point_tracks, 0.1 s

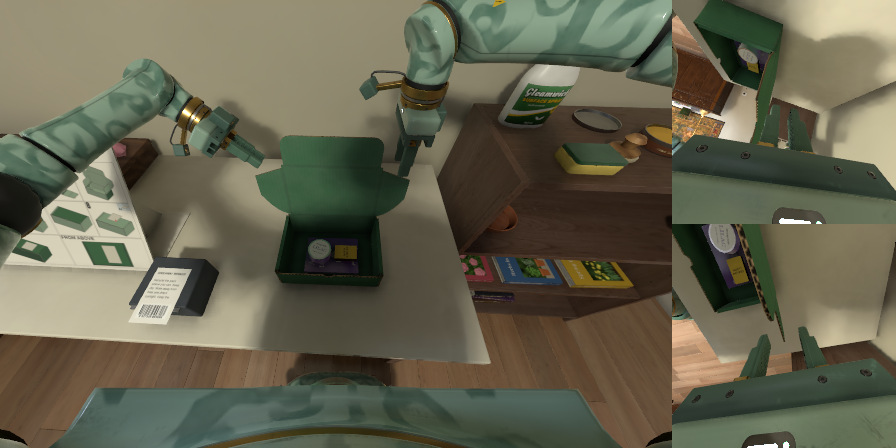R 136 -126 461, 0 60 80, 4 -80 60, 40. L -181 -148 513, 74 49 47, 5 -73 68, 13. Base. Head 0 54. Camera 1317, 0 -58 -81
0: (418.5, 101.1, 0.365)
1: (403.2, 171.3, 0.443)
2: (399.2, 152.7, 0.479)
10: (202.9, 121.7, 0.457)
11: (258.1, 154.6, 0.524)
12: (253.9, 162.2, 0.501)
base: (0.000, 0.000, 0.000)
head: (0.002, 0.948)

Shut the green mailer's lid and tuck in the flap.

0: (418.6, 101.5, 0.366)
1: (403.2, 171.4, 0.443)
2: (399.2, 152.8, 0.480)
10: (203.3, 121.8, 0.457)
11: (258.3, 154.7, 0.525)
12: (254.2, 162.3, 0.502)
head: (0.004, 0.947)
